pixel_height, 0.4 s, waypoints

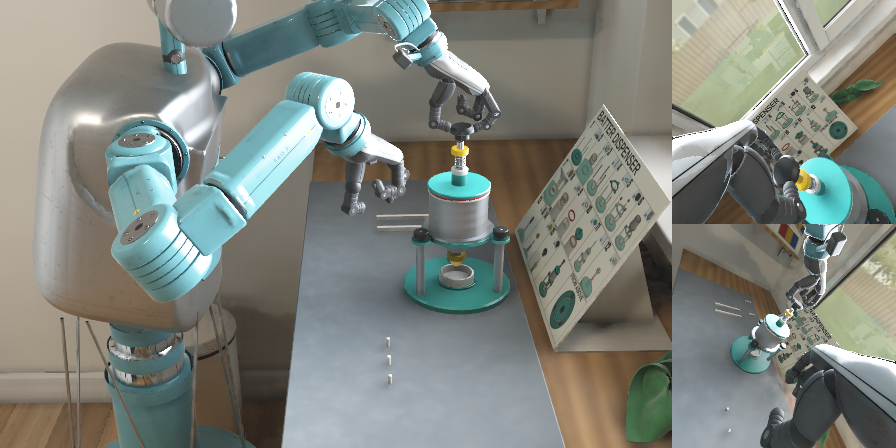R 40 593 1231, 0 100 0, 79 0 62, 25, tips 17 19 106, 17 74 108, 6 43 74. L 190 564 1453, -4 100 0, -100 -4 3, 21, tips 17 -22 107, 17 -71 107, 6 -45 63. Base. Camera 865, -1 45 89, 100 3 0

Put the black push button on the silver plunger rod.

R375209271500500500499t500500500i500499500m499500500 L460134297501500501485t500492497i501509497m500500500 B500500500
